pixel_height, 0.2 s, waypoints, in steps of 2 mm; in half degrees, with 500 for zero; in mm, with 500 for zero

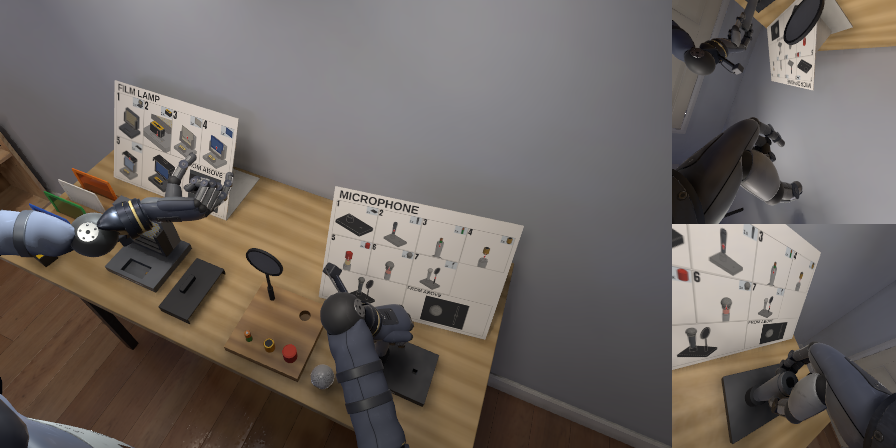R 110 834 367, 0 100 0, 94 0 35, 30, tips 16 22 124, 24 67 125, 6 68 126, -10 42 56, -22 42 51. L -228 555 567, 39 -31 87, -89 -36 27, 39, tips 16 -10 124, 15 -84 125, 6 -43 74, -10 -40 66, -22 -40 59. Camera 1776, 1 78 62, 100 -1 0

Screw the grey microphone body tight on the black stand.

R384334471500482500505t500498500i500504500m500503500r500500500l500500500 L209169611500500500499t500500500i500500500m500500500r500500500l500500500
